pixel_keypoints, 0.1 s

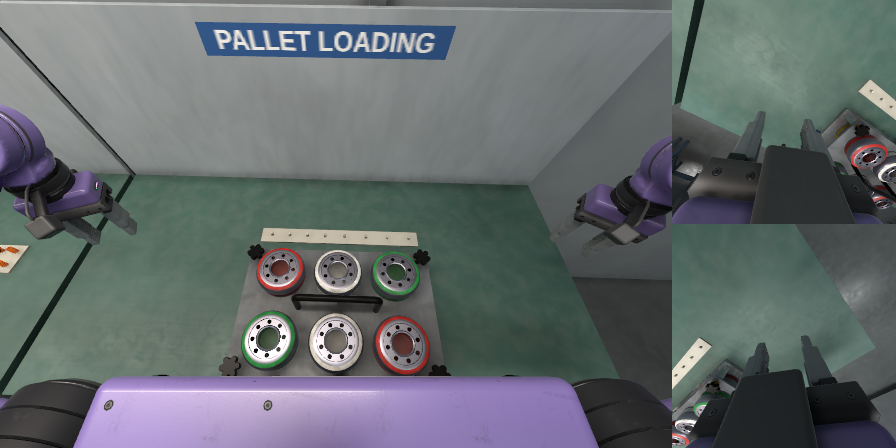R 470 33 516, 0 54 84, 83 48 -30, 48. L -419 13 486, 0 54 84, 94 -28 19, 52. Base. Head 0 57. Camera 646, 0 -54 -84

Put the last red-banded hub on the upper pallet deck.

done
